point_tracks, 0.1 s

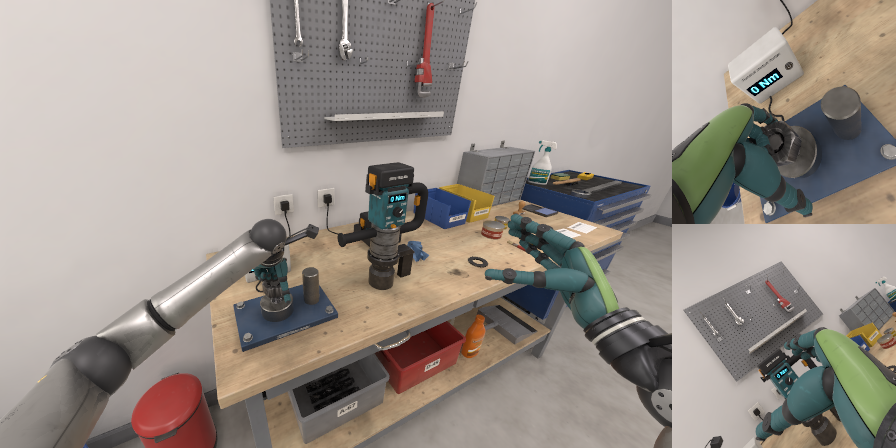R 263 35 412, -76 -31 57, 60 -66 45, 96, tips 15 -12 123, 21 106 124, 4 106 125, -13 107 122, -28 104 102. L -148 169 718, 12 91 39, 44 30 -85, 74, tips 15 12 123, 13 -110 121, 6 -43 74, -10 -40 66, -21 -39 60. Camera 584, 0 -90 -43
0: (611.3, 279.4, 0.344)
1: (493.4, 273.8, 0.386)
2: (517.4, 221.1, 0.438)
3: (0.015, -0.012, 0.123)
4: (0.021, 0.106, 0.124)
5: (0.004, 0.106, 0.125)
6: (-0.013, 0.107, 0.122)
7: (-0.028, 0.104, 0.102)
10: (270.3, 246.5, 0.671)
11: (284.9, 295.1, 0.678)
12: (275.4, 277.6, 0.758)
13: (0.015, 0.012, 0.123)
14: (0.013, -0.110, 0.121)
15: (0.006, -0.043, 0.074)
16: (-0.010, -0.040, 0.066)
17: (-0.021, -0.039, 0.060)

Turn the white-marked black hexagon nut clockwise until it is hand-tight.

0: (612.0, 279.6, 0.343)
1: (493.9, 274.0, 0.385)
2: (517.8, 221.1, 0.437)
10: (280.6, 249.5, 0.659)
11: (294.1, 297.2, 0.673)
12: (285.7, 282.2, 0.738)
13: (0.015, 0.013, 0.123)
14: (0.017, -0.096, 0.126)
17: (-0.022, -0.040, 0.059)
